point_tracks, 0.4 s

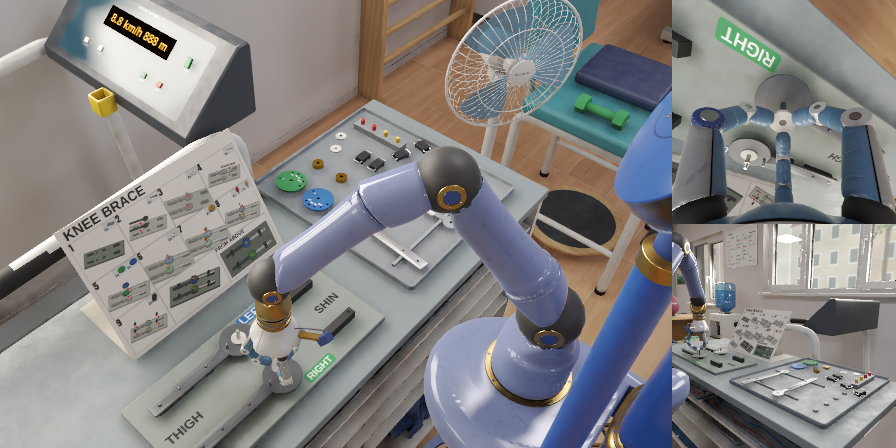R -107 266 1234, -1 69 72, -65 54 -53, 23, tips 0 -21 132, 16 9 133, -18 9 132. Base. Camera 1138, 1 -69 -72
0: (274.0, 327.9, 1.147)
1: (285.6, 357.5, 1.245)
2: (269.6, 372.8, 1.222)
3: (0.000, -0.021, 0.132)
4: (0.016, 0.009, 0.133)
5: (-0.018, 0.009, 0.132)
base: (0.000, 0.000, 0.000)

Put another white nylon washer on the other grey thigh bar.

0: (276.3, 328.9, 1.146)
1: (285.0, 361.0, 1.240)
2: (274.5, 371.0, 1.225)
3: (0.000, -0.019, 0.131)
4: (0.014, 0.008, 0.131)
5: (-0.015, 0.008, 0.130)
